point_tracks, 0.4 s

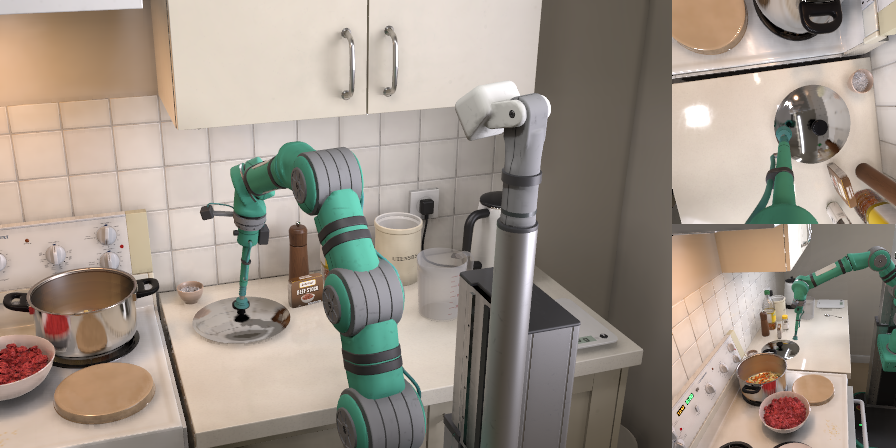R -211 180 1854, -13 87 47, -30 -48 82, 40. Camera 952, 0 -93 -37
0: (244.7, 257.9, 1.798)
1: (243.2, 311.5, 1.829)
2: (237.8, 296.4, 1.878)

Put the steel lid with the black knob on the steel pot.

0: (266.4, 255.4, 1.844)
1: (263.7, 307.3, 1.878)
2: (258.1, 292.0, 1.927)
